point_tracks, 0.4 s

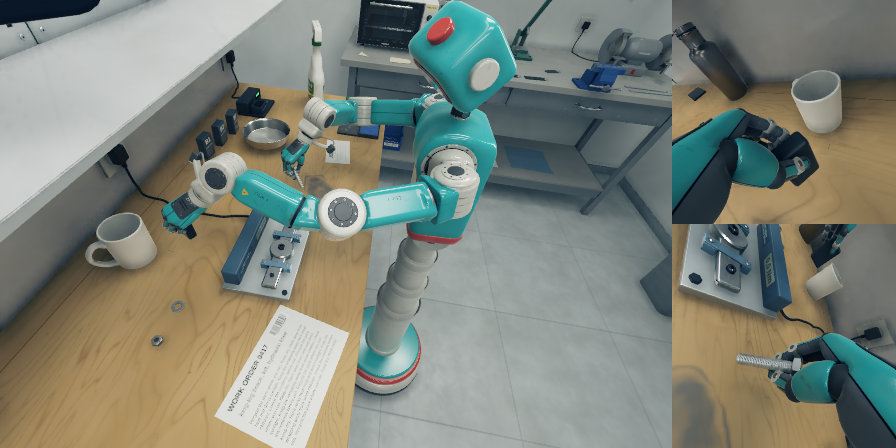R -106 -125 794, -6 68 73, -81 39 -43, 0, tips 11 31 80, 16 35 82, 4 32 81, -6 27 38, -14 26 35. L -302 -9 596, -38 33 87, 74 -46 49, 13, tips 11 -17 82, 12 -40 82, 3 -40 82, -8 -39 80, -18 -36 72. Camera 1550, 6 -68 -73
0: (291.6, 132.5, 0.706)
1: (296.9, 172.9, 0.798)
2: (290.1, 175.4, 0.789)
3: (0.011, 0.031, 0.080)
4: (0.016, 0.035, 0.082)
5: (0.004, 0.032, 0.081)
6: (-0.006, 0.027, 0.038)
7: (-0.014, 0.026, 0.035)
10: (173.8, 192.6, 0.492)
11: (186.9, 214.3, 0.604)
12: (170.0, 222.0, 0.588)
13: (0.011, -0.017, 0.082)
14: (0.012, -0.040, 0.082)
15: (0.003, -0.040, 0.082)
16: (-0.008, -0.039, 0.080)
17: (-0.018, -0.036, 0.072)

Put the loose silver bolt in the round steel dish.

0: (291.5, 129.8, 0.701)
1: (296.8, 170.8, 0.794)
2: (290.0, 173.3, 0.785)
3: (0.011, 0.033, 0.079)
4: (0.015, 0.033, 0.081)
5: (0.003, 0.031, 0.080)
6: (-0.006, 0.028, 0.038)
7: (-0.014, 0.027, 0.034)
10: (173.9, 192.4, 0.492)
11: (183.7, 215.6, 0.601)
12: (173.4, 220.3, 0.591)
13: (0.012, -0.036, 0.076)
14: (0.013, -0.028, 0.077)
15: (0.003, -0.035, 0.080)
16: (-0.008, -0.037, 0.079)
